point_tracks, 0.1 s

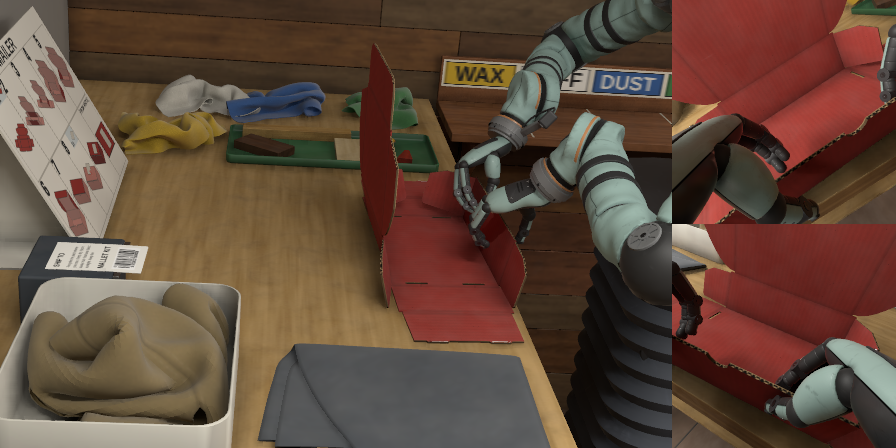R 221 -26 1594, 3 99 -10, -100 2 -9, 0, tips 12 34 104, 16 43 104, 4 45 105. L 232 19 1476, -5 74 68, 100 0 8, 40, tips 13 -8 104, 15 -63 102, 4 -58 105. Base. Camera 645, 7 -91 -40
0: (474.9, 129.6, 1.606)
1: (484.7, 206.1, 1.595)
2: (471.9, 206.4, 1.593)
3: (0.012, 0.034, 0.104)
4: (0.016, 0.043, 0.104)
5: (0.004, 0.045, 0.105)
10: (511.0, 171.9, 1.395)
11: (517.8, 236.5, 1.478)
12: (476.4, 236.6, 1.473)
13: (0.013, -0.008, 0.104)
14: (0.015, -0.063, 0.102)
15: (0.004, -0.058, 0.105)
base: (0.000, 0.000, 0.000)

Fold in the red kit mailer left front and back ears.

0: (474.4, 132.3, 1.608)
1: (484.4, 208.7, 1.596)
2: (471.7, 209.0, 1.594)
3: (0.017, 0.063, 0.088)
4: (0.017, 0.029, 0.096)
5: (0.004, 0.036, 0.100)
10: (518.8, 184.4, 1.362)
11: (522.7, 247.0, 1.450)
12: (480.6, 246.5, 1.444)
13: (0.013, -0.011, 0.104)
14: (0.017, -0.063, 0.105)
15: (0.004, -0.063, 0.105)
